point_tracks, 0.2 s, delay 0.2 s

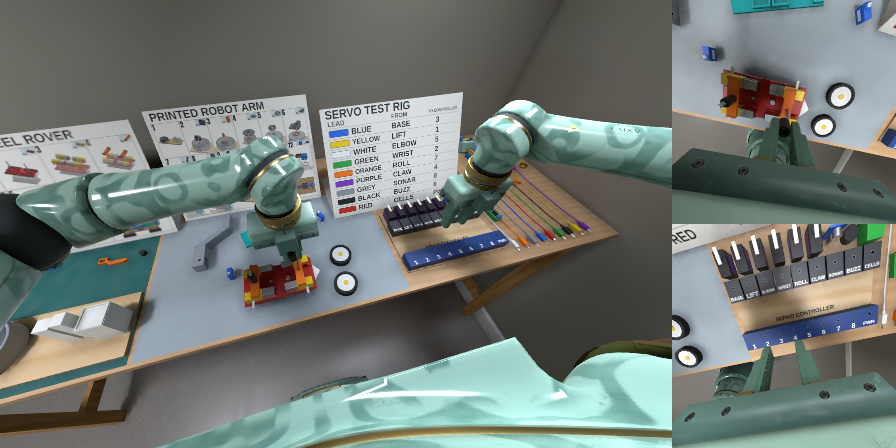R 268 -9 508, 0 62 79, 97 -21 16, 31. L -90 61 459, -1 62 78, 96 -20 17, 15. Base. Camera 534, 0 -62 -78
0: (480.0, 178.0, 0.413)
1: (443.3, 221.4, 0.504)
2: (463.1, 216.8, 0.512)
10: (280.5, 214.7, 0.366)
11: (299.5, 251.1, 0.462)
12: (282.6, 254.9, 0.456)
base: (0.000, 0.000, 0.000)

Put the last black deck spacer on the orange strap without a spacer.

0: (479.6, 177.9, 0.413)
1: (443.1, 221.4, 0.504)
2: (462.9, 216.7, 0.512)
10: (282.0, 215.2, 0.366)
11: (299.3, 251.8, 0.462)
12: (285.8, 254.9, 0.457)
